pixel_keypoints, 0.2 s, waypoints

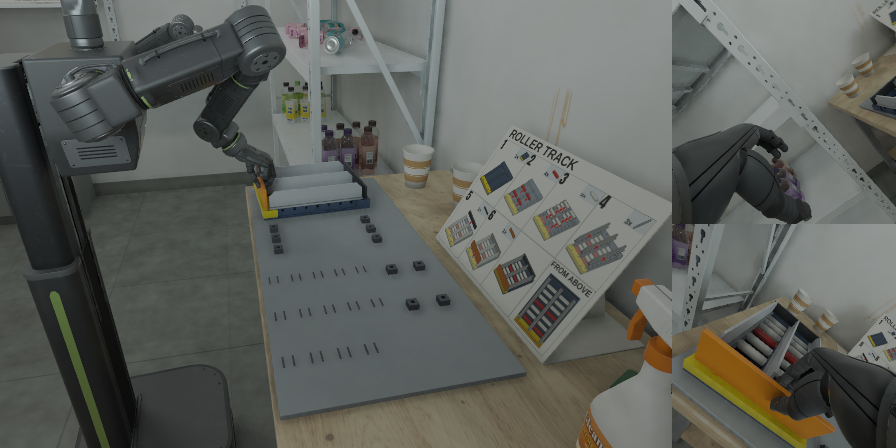R -192 -104 1206, 3 86 52, 97 -14 18, 2, tips 13 32 105, 21 46 106, 5 47 105, -9 36 47, -18 35 43. L -310 -464 1461, 29 81 51, -92 39 -9, 63, tips 12 -1 104, 20 -77 105, 5 -77 106, -8 -34 56, -18 -33 50. Base. Camera 541, 0 -89 -46

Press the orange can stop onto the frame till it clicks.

R420371500422437500428437499t500503499i499498499m500499500r500498505l501499504 L385220500387286499414270500t500501500i500499500m500500500r500500499l500500500 B500500500
